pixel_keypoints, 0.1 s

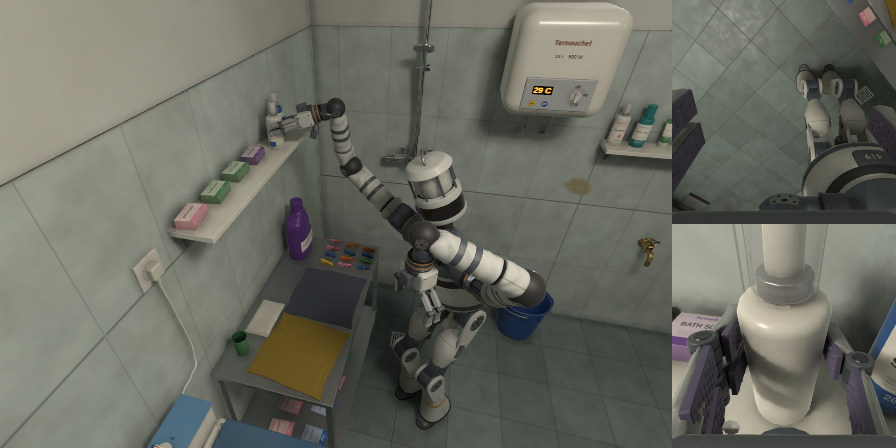R -222 -351 1371, -96 23 17, 0 -59 81, 54. L 203 213 994, 3 81 59, -49 -50 72, 120. Camera 1895, -3 -81 -59

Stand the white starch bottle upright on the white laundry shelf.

R469339500435362488440344511
